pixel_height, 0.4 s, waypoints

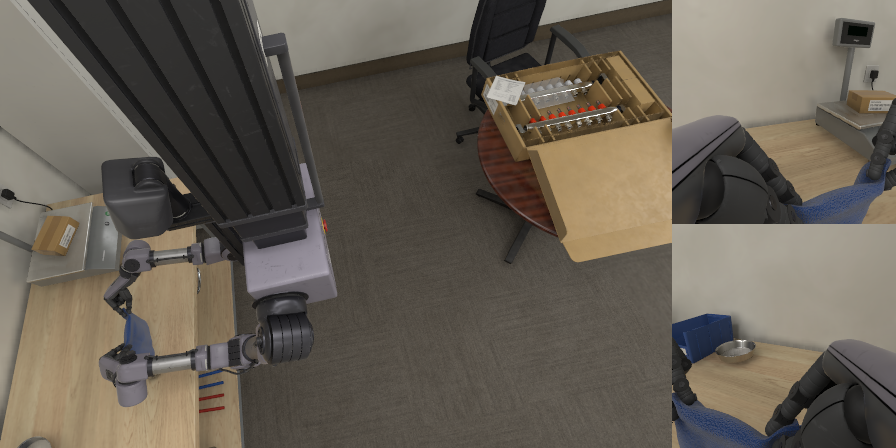R -828 1193 281, 9 76 -64, -94 -15 -32, 0, tips 8 39 124, 21 50 125, 5 45 63, -12 43 56, -28 40 51. L -800 1191 165, -16 75 63, 99 16 7, 0, tips 13 -35 127, 21 -53 126, 5 -44 67, -12 -42 59, -28 -39 53. Base. Camera 1386, -8 89 44, 100 9 0

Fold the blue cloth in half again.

R111312190498501511500t508511496i499487494m500500500r500500500l500499501 L108347193498501510500t502481496i499510497m500500499r500500500l500500500 B500500500
